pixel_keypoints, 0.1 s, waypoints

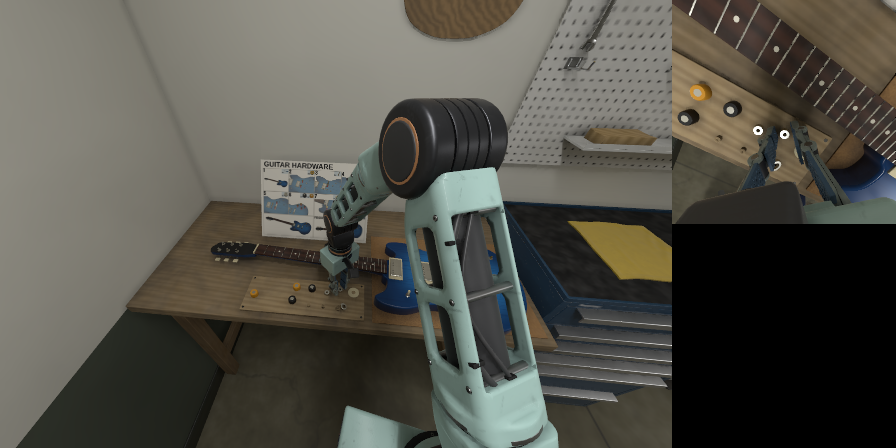R 11 199 760, 0 74 67, 77 -42 47, 25. Base. Head 15 42. Camera 687, 0 -74 -67

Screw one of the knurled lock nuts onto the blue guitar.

R504557498499597501508588495 B500500500 E498500
